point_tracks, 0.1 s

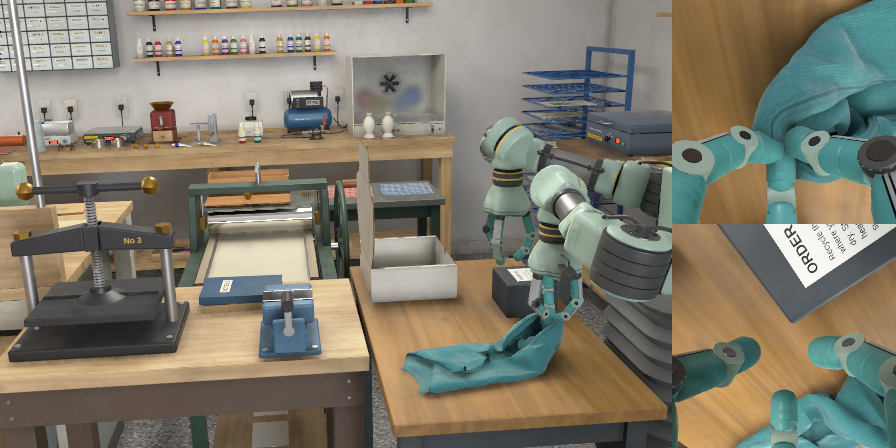R 350 63 1513, 3 96 27, 48 22 -85, 34, tips 0 -25 147, 22 13 146, -22 13 147. L 394 171 1336, 3 96 27, -88 15 -45, 0, tips 0 9 144, 5 -6 142, -5 -5 143. Base. Camera 622, -3 -96 -27
0: (506.0, 197.1, 1.481)
1: (495.4, 250.1, 1.536)
2: (513.0, 256.9, 1.490)
3: (0.000, -0.025, 0.147)
4: (0.022, 0.013, 0.146)
5: (-0.022, 0.013, 0.147)
10: (554.1, 254.2, 1.303)
11: (546.7, 317.9, 1.331)
12: (554.9, 315.6, 1.340)
13: (0.000, 0.009, 0.144)
14: (0.005, -0.006, 0.142)
15: (-0.005, -0.005, 0.143)
base: (0.000, 0.000, 0.000)

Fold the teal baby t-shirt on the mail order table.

0: (506.0, 197.1, 1.481)
1: (495.3, 250.1, 1.536)
2: (513.0, 256.9, 1.490)
10: (564.1, 260.5, 1.311)
11: (552.4, 325.0, 1.334)
12: (569.1, 320.2, 1.352)
13: (0.000, -0.012, 0.130)
14: (-0.018, 0.010, 0.122)
15: (0.019, 0.011, 0.121)
